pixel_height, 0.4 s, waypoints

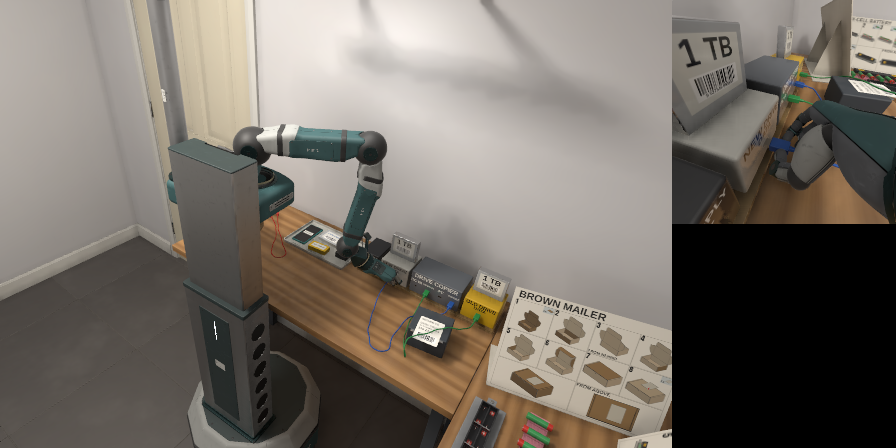R 257 970 1150, 36 83 43, 78 0 -63, 5, tips 17 32 107, 18 60 108, 7 45 65. Base. Camera 1005, 3 54 84, 100 -6 0

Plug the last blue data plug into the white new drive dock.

R390279035500499500495t500504497i501494497m500500499
